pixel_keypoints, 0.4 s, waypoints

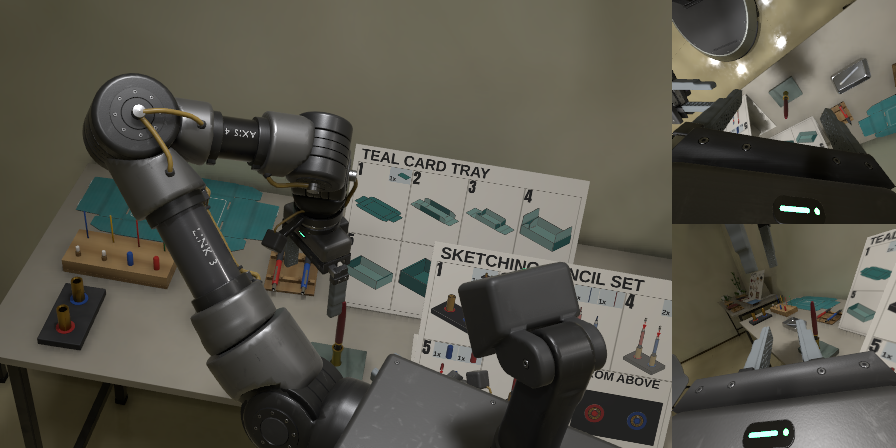R 78 216 1341, -72 -50 49, 69 -41 59, 34. L -35 87 1344, -8 76 65, -55 -58 61, 110. Base. Camera 1950, 9 -76 -65

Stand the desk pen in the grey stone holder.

done
